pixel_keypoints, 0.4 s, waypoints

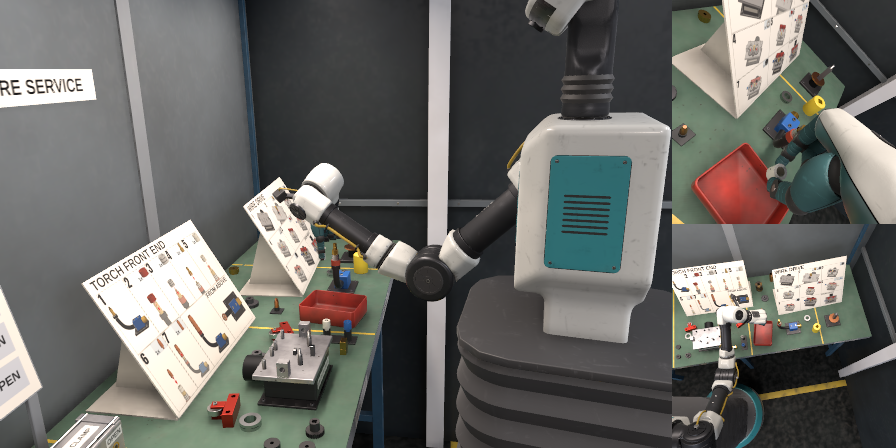R -35 71 1328, 4 96 26, 0 -26 96, 5, tips 15 31 124, 16 58 126, 6 45 63, -10 43 56, -22 41 51. Base. Camera 600, -4 -96 -27

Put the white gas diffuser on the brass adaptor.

R491446542494515544493513538t502512497i502489496m500500500r500500500l501499501 B500500500
